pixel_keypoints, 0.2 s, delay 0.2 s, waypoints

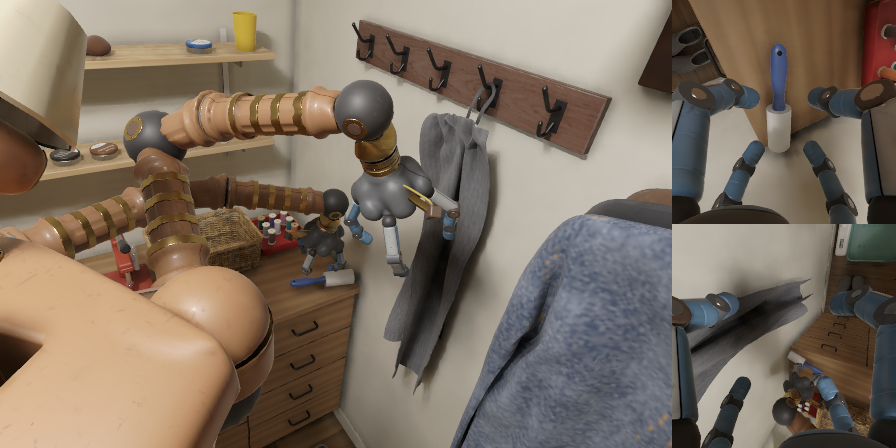R 129 19 793, 32 62 71, -93 7 36, 131, tips 0 -76 179, 75 0 179, 0 75 179, -76 0 178. L -59 109 1365, -19 57 80, -84 -51 17, 77, tips 0 49 179, 49 0 178, 0 -48 179, -48 0 178. Camera 1002, 9 -83 -55

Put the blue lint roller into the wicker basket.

R554449501611509499528518502t500500500i500500500m500501500r500500500 L485540537466555535493581535t500500500i500500500m500500500r500500500
